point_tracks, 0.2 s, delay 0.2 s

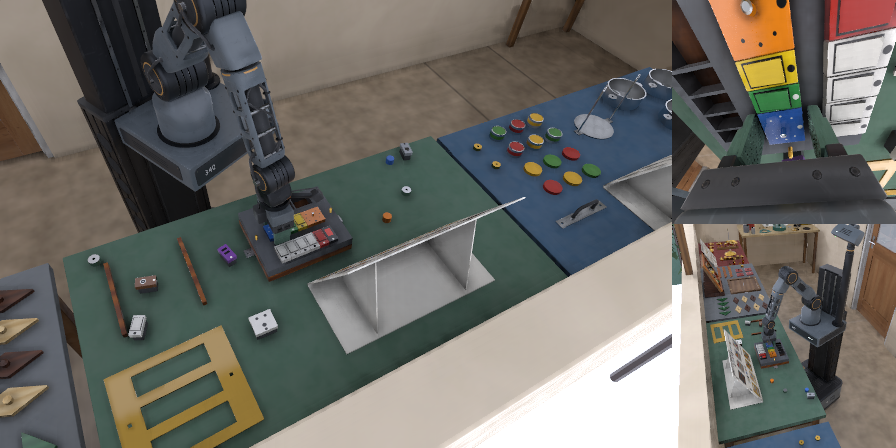R -144 11 1083, -6 62 78, 47 71 -53, 55. Base. Camera 919, 6 -62 -78
0: (273.2, 194.1, 0.989)
1: (269.3, 216.6, 1.103)
2: (281.8, 238.8, 1.063)
base: (0.000, 0.000, 0.000)

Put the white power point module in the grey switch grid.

0: (272.6, 190.5, 0.979)
1: (268.2, 212.5, 1.095)
2: (282.1, 237.1, 1.050)
